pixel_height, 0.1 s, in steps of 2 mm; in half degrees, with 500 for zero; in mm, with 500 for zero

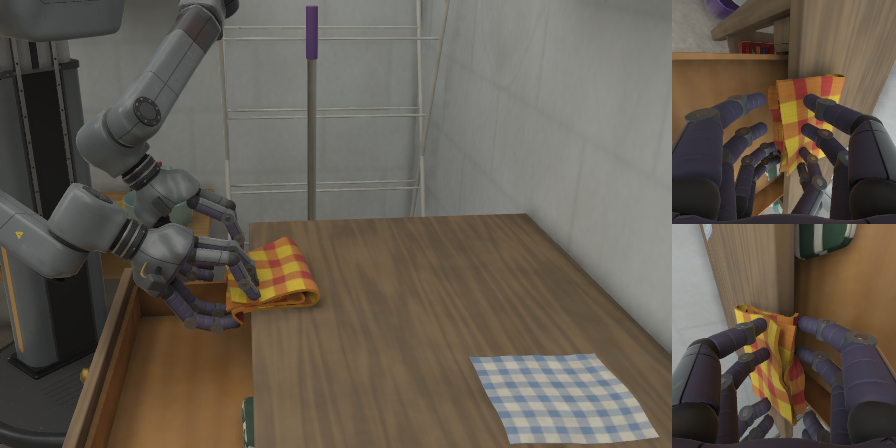R -143 532 986, 81 57 11, -57 82 -6, 37, tips 22 -29 175, 22 27 175, -22 26 175, -22 -29 175. L -189 508 1100, 61 79 7, 78 -62 10, 46, tips 22 33 176, 22 -32 176, -22 -32 176, -22 34 176. Camera 1314, 1 38 93, 100 -1 0

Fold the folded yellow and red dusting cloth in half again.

R242303388501501486499t500501500i500500500m500499500r500500500 L219252406501500498515t500507500i500492500m500492500r500506500
